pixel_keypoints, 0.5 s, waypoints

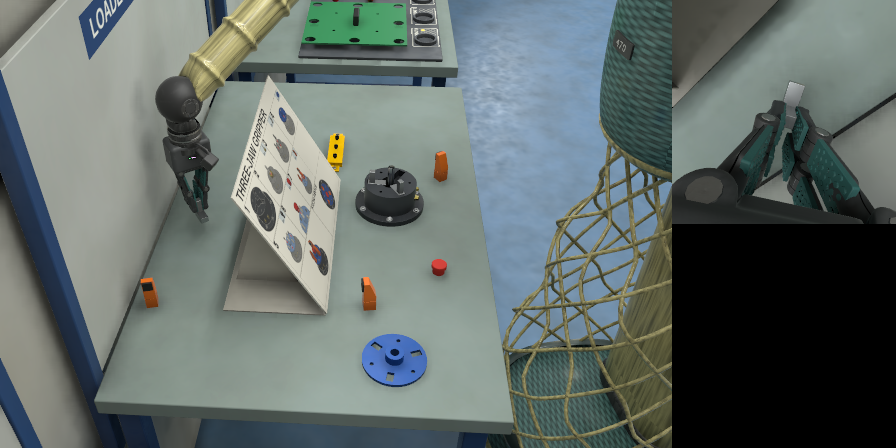R -292 -54 1450, 0 77 64, -87 32 -38, 9. Base. Camera 944, 0 -77 -63

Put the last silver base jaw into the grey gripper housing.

R345248407359333411349336413 B500500500
